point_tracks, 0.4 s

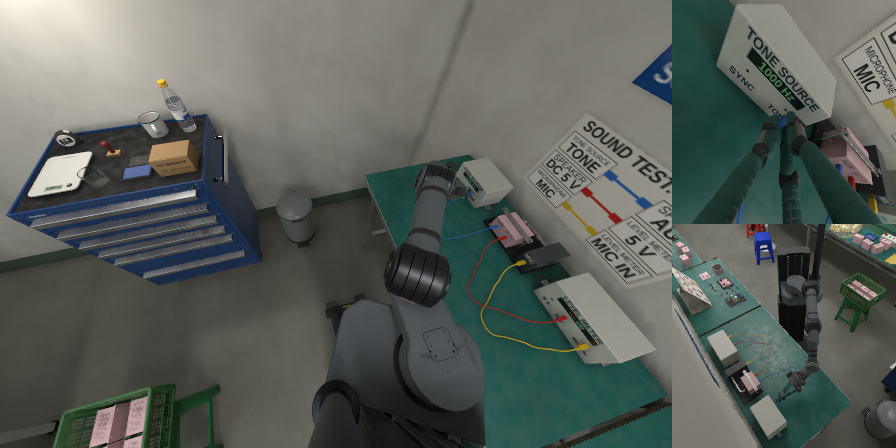R 579 -134 1006, 83 8 55, 49 -56 -66, 13. Base. Camera 850, 0 -53 -85
0: (451.5, 187.9, 0.940)
1: (463.2, 195.0, 1.017)
2: (469.9, 190.0, 0.995)
base: (0.000, 0.000, 0.000)

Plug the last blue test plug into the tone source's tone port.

0: (448.7, 188.3, 0.939)
1: (462.1, 194.4, 1.011)
2: (466.0, 191.4, 0.998)
